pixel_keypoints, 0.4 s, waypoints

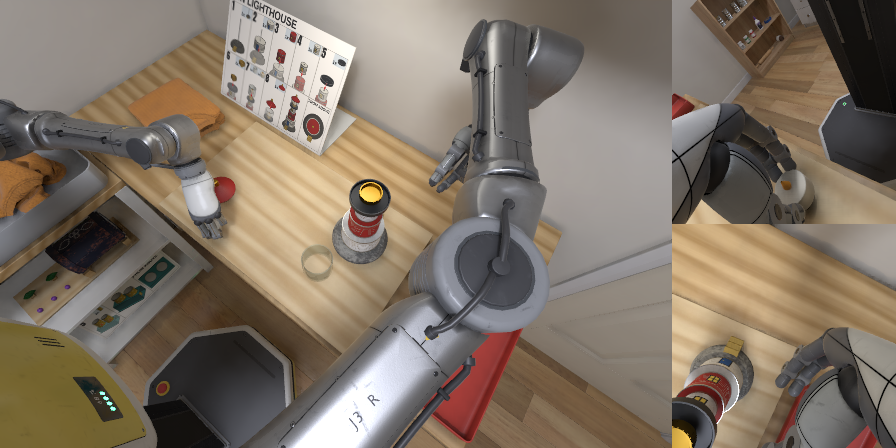R 195 -84 585, -63 73 27, 43 3 90, 56, tips 13 15 134, 26 86 135, 6 87 135, -11 43 71. L -313 1 770, -3 44 90, -39 -84 39, 31, tips 15 -27 134, 26 -74 136, 7 -73 135, -11 -43 68. Base. Camera 1537, 3 -44 -90

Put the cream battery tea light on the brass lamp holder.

R646358500t500500500i500500500m500500500r500500499 L357464498374491495378508502t501490498i499506499m500504498r500499496 B500500500
